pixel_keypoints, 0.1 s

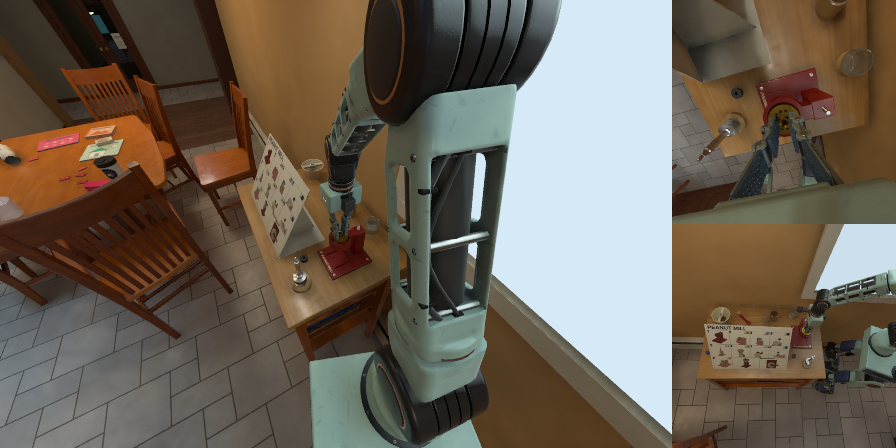R 13 22 705, 0 67 74, 88 -35 31, 17. Base. Head -8 48. Camera 699, 0 -67 -74

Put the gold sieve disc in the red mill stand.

R504469506499513507507508503
